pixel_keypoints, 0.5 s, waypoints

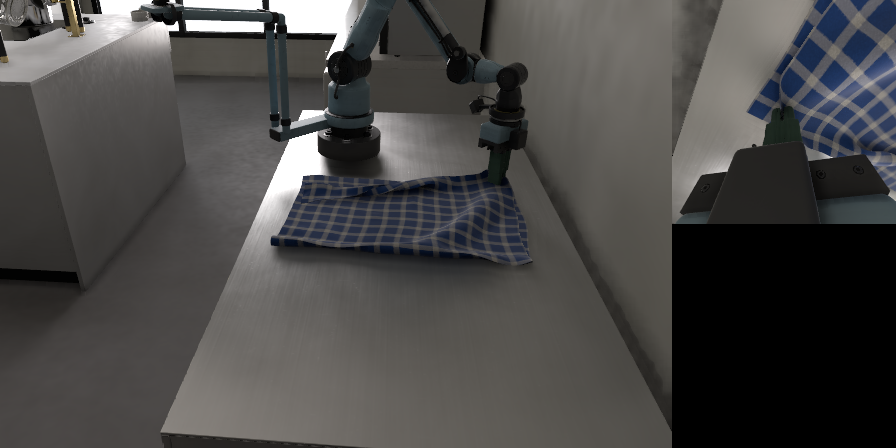R 341 -99 1207, 0 87 49, -77 31 -55, 2. Camera 540, 0 -87 -49

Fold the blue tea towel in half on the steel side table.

R671357501665436499660439502
